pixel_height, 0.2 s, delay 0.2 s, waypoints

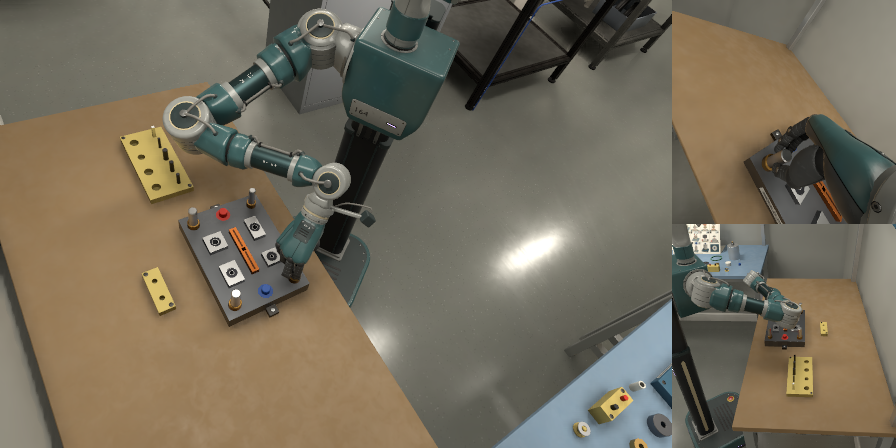R 109 897 478, -1 100 -3, -47 -3 -88, 12, tips 15 32 125, 24 59 126, 6 59 125, -10 43 56, -22 42 51. Base. Camera 980, 18 81 55, 98 -21 0

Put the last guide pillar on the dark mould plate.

R298264099502499500505t500496500i500502500m500504500r500500500l501499501 B500500500
